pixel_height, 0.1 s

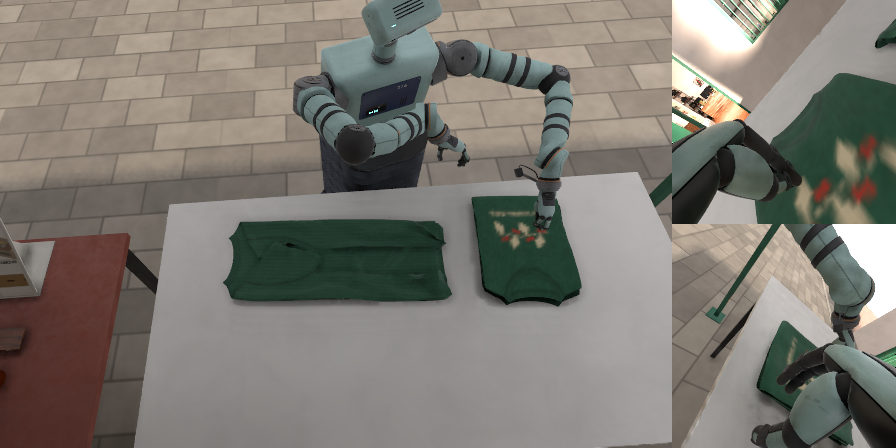R 310 1113 855, 0 100 0, 96 0 -27, 45, tips 13 10 104, 18 68 105, 4 68 105. L 552 1187 665, 0 99 -14, 0 14 99, 0, tips 9 -42 102, 16 -37 103, 2 -44 106. Base. Camera 1284, -3 87 50, 100 4 0

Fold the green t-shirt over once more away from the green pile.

R447165171500505500506t500497500i500503500m500503500 L535224098t504516502i501482503m500487500
